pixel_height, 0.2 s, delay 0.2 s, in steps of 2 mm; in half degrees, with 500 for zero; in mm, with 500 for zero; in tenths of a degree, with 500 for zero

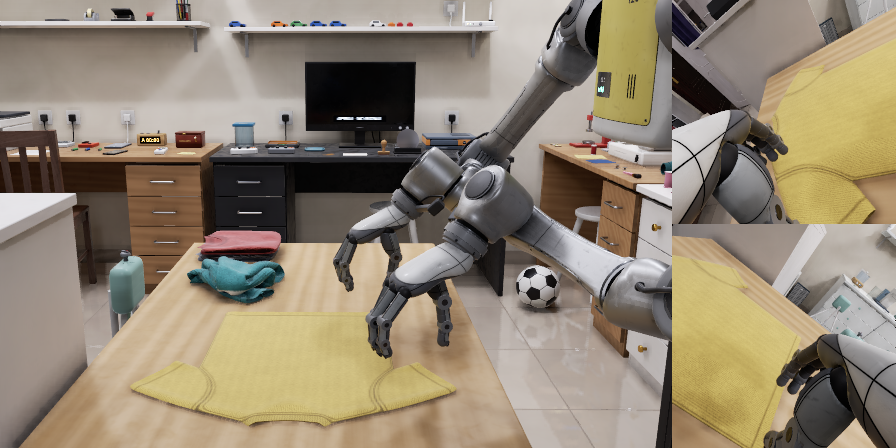R 59 390 1152, -4 100 0, -100 -4 0, 52, tips 13 17 134, 25 85 135, 6 85 135, -11 85 132. L 106 383 881, -4 100 0, 94 4 35, 82, tips 10 -1 134, 25 -100 136, 7 -100 135, -11 -99 131. Base. Camera 1222, 0 24 97, 100 0 0

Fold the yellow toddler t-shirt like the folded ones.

R366299401500501500502t500500500i500500500m500501500r500501500 L413357402499487499484t502492500i500507500m500508500r500508500 B500500500
